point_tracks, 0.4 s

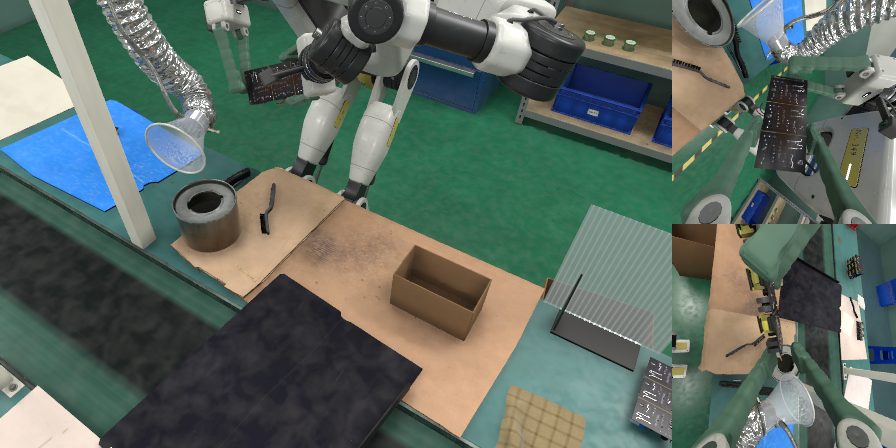R -193 -281 1050, 16 97 16, -33 21 -92, 22. L -85 -284 1006, -37 -10 93, -14 -98 -16, 67. Camera 1658, 0 -69 -72
0: (229.0, 23.9, 1.031)
1: (245.5, 85.3, 1.070)
2: (235.1, 84.5, 1.031)
10: (311.5, 66.3, 0.895)
11: (288.2, 54.6, 0.999)
12: (295.0, 100.1, 1.013)

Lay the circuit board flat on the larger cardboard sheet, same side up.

0: (232.4, 23.7, 1.029)
1: (248.8, 85.2, 1.067)
2: (238.5, 84.3, 1.028)
10: (311.6, 66.2, 0.895)
11: (288.6, 57.0, 1.000)
12: (294.6, 97.4, 1.012)
